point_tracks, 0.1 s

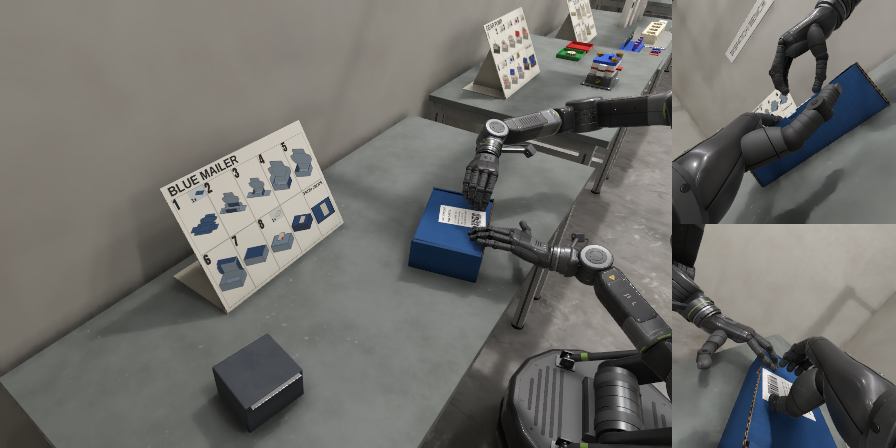R 365 -47 1171, -22 97 5, -28 -2 -96, 44, tips 15 17 125, 21 76 126, 4 77 125, -12 76 121, -27 79 110. L 375 73 1140, -67 36 64, 61 77 21, 63, tips 116 -42 49, 28 -118 119, 6 -121 123, -12 -116 117, -31 -112 97. Base. Camera 1550, 1 -80 -60
0: (491.9, 157.3, 1.166)
1: (480.5, 205.0, 1.202)
2: (481.0, 203.6, 1.140)
3: (0.015, 0.017, 0.125)
4: (0.021, 0.076, 0.126)
5: (0.004, 0.077, 0.125)
6: (-0.012, 0.076, 0.121)
7: (-0.027, 0.079, 0.110)
10: (535.4, 236.1, 1.063)
11: (497.8, 265.8, 1.149)
12: (479.4, 240.3, 1.132)
13: (0.116, -0.042, 0.049)
14: (0.028, -0.118, 0.119)
15: (0.006, -0.121, 0.123)
16: (-0.012, -0.116, 0.117)
17: (-0.031, -0.112, 0.097)
base: (0.000, 0.000, 0.000)

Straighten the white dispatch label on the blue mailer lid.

0: (491.4, 161.0, 1.169)
1: (480.1, 208.7, 1.208)
2: (480.7, 207.0, 1.139)
3: (0.014, 0.009, 0.125)
7: (-0.028, 0.079, 0.109)
10: (533.3, 237.5, 1.068)
11: (495.9, 266.1, 1.152)
12: (479.8, 245.1, 1.140)
14: (0.016, -0.122, 0.116)
15: (-0.002, -0.111, 0.125)
16: (-0.015, -0.115, 0.119)
17: (-0.031, -0.111, 0.097)
